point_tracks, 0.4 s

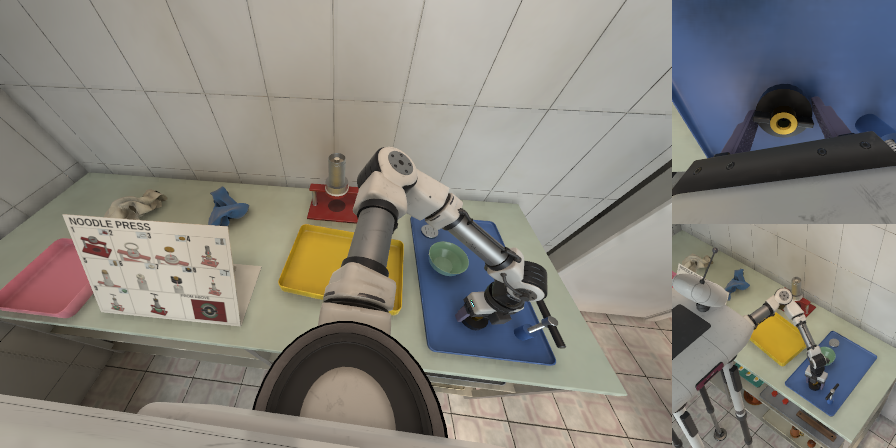R 391 261 634, 0 64 77, 100 -5 4, 74. Base. Camera 1474, 0 -64 -77
0: (496.7, 298.8, 0.542)
1: (456.9, 316.1, 0.632)
2: (489.3, 314.0, 0.636)
base: (0.000, 0.000, 0.000)

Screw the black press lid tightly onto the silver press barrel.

0: (497.1, 298.6, 0.541)
1: (459.2, 315.7, 0.631)
2: (487.6, 313.9, 0.635)
